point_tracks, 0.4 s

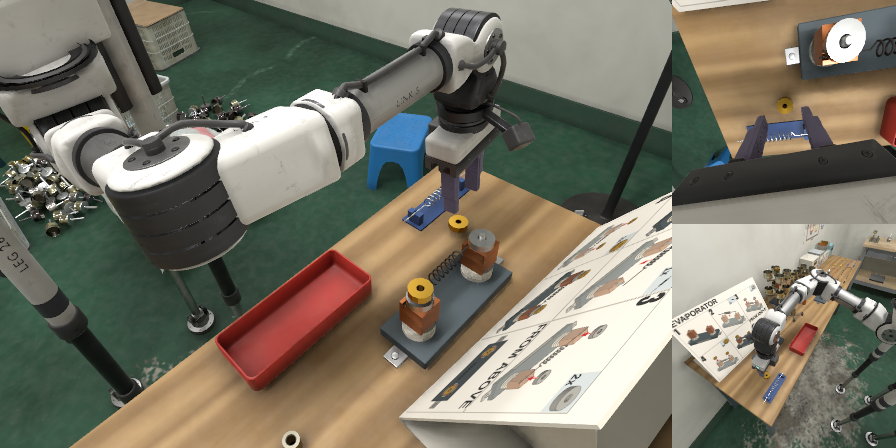R 184 -46 668, 16 72 67, -66 59 -47, 48. Camera 527, -10 -71 -70
0: (462.9, 120.2, 0.587)
1: (473.0, 179.2, 0.684)
2: (448.3, 205.1, 0.652)

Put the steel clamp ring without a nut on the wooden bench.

0: (459.5, 110.7, 0.529)
1: (483.0, 176.8, 0.617)
2: (465.4, 208.8, 0.579)
